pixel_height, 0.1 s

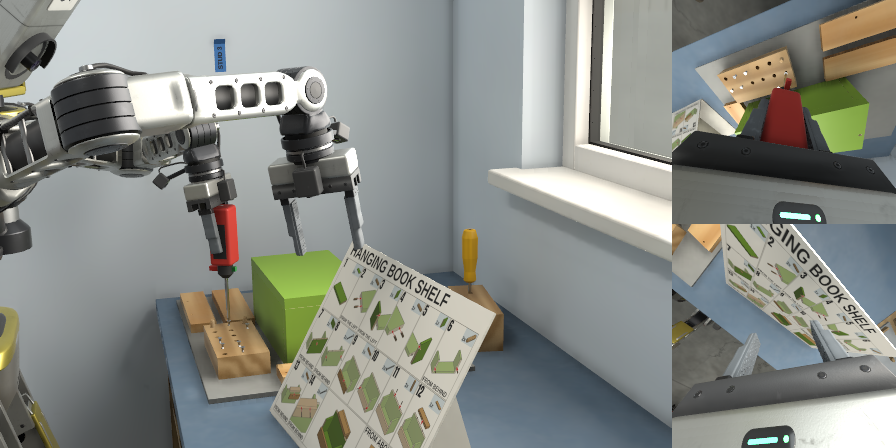R -18 306 1252, 17 99 5, 95 -15 -26, 72. L -220 408 1685, 17 98 -5, 28 0 96, 42. Base. Camera 613, -1 22 98, 100 3 0

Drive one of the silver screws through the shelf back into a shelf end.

R328241307 L220237215500500500490 B500500500
